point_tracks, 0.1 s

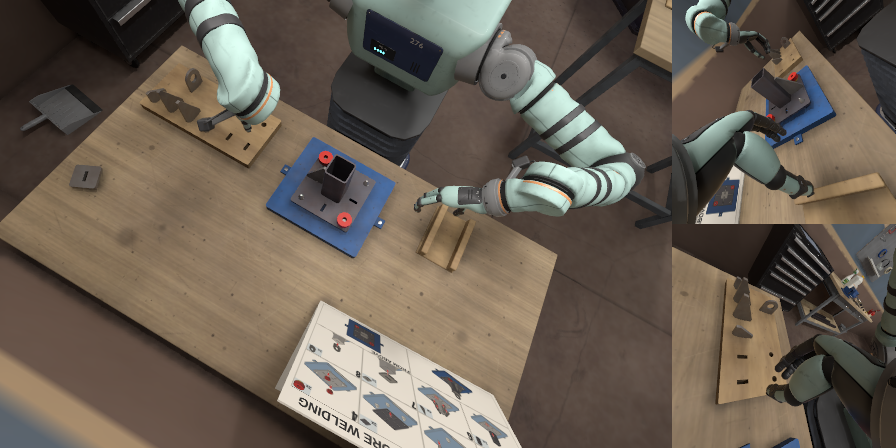R -189 -216 638, -11 36 93, -31 -90 31, 18, tips 12 24 105, 18 55 105, 3 54 105. L 216 -32 642, -12 30 95, 98 19 7, 70, tips 13 2 105, 18 -81 106, 3 -81 105. Base. Camera 690, 12 -30 -95
0: (233.3, 73.9, 0.526)
1: (246.8, 127.6, 0.632)
2: (242.9, 113.0, 0.644)
3: (0.012, 0.024, 0.105)
4: (0.018, 0.055, 0.105)
5: (0.003, 0.054, 0.105)
10: (468.1, 183.9, 0.528)
11: (457.8, 211.9, 0.645)
12: (417.0, 203.6, 0.639)
13: (0.013, 0.002, 0.105)
14: (0.018, -0.081, 0.106)
15: (0.003, -0.081, 0.105)
base: (0.000, 0.000, 0.000)

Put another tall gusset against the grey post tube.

0: (223.8, 65.1, 0.524)
1: (237.4, 120.5, 0.629)
2: (231.4, 106.4, 0.639)
10: (467.9, 183.7, 0.528)
11: (457.8, 211.8, 0.645)
12: (416.9, 203.5, 0.639)
